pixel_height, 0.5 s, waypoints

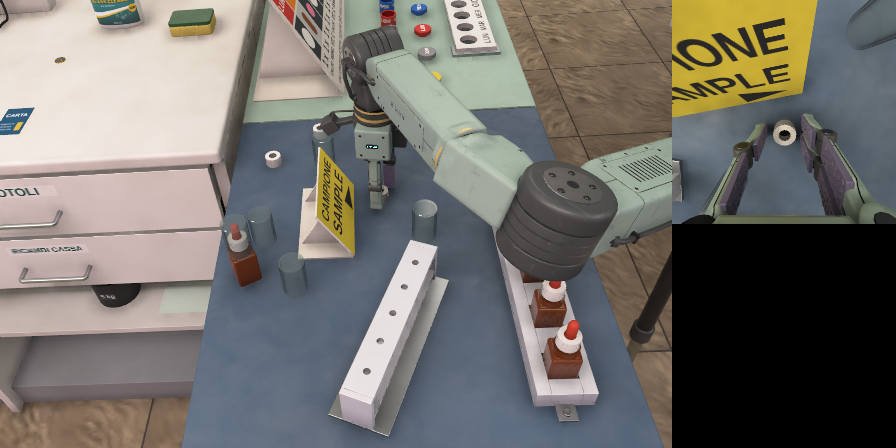R 18 693 759, 0 100 0, 20 0 98, 42. Base. Camera 715, -6 71 70, 100 8 0

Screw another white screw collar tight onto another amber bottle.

R378187022500500500480
